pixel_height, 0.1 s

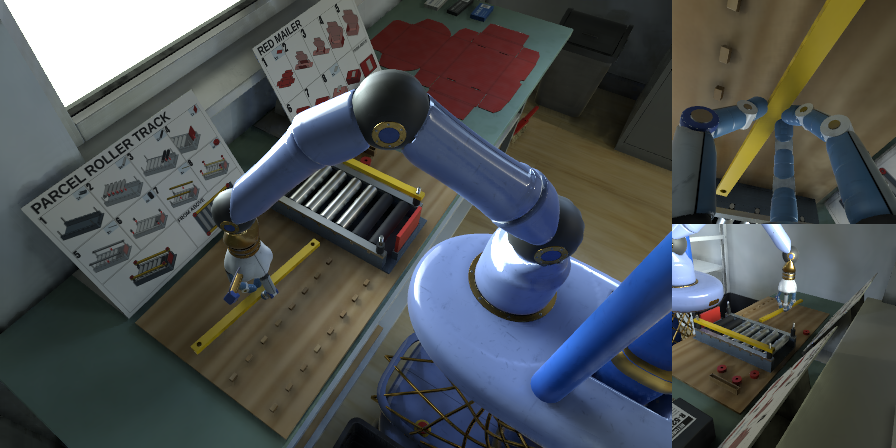R -165 843 486, 1 100 1, -74 0 67, 8, tips 0 -25 146, 5 3 146, -4 2 146. Base. Camera 900, 0 79 61, 100 0 0

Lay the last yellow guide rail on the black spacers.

R256283063500501500516t500526487i469483472m531483471 B500500500
